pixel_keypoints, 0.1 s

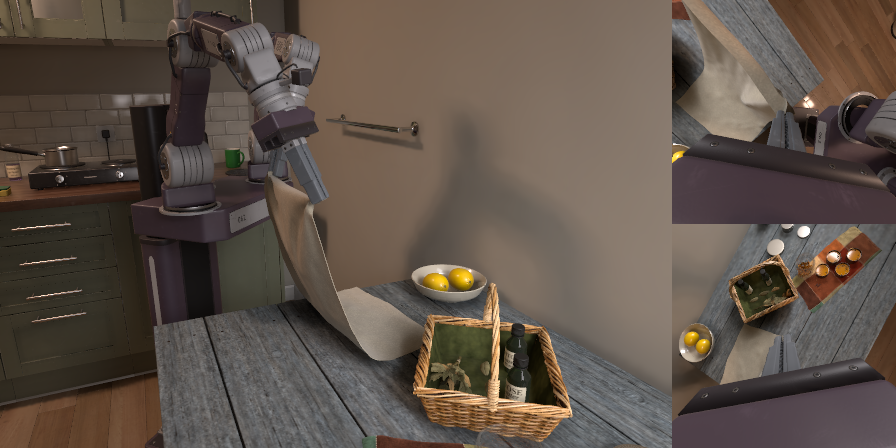R -30 -49 780, 43 90 9, -45 30 -84, 3. L -134 -119 1042, -22 97 6, -86 -22 45, 2. Camera 1297, -1 -96 -27

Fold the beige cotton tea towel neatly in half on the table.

R430392494462489499454496494 L438370496419446496424449499
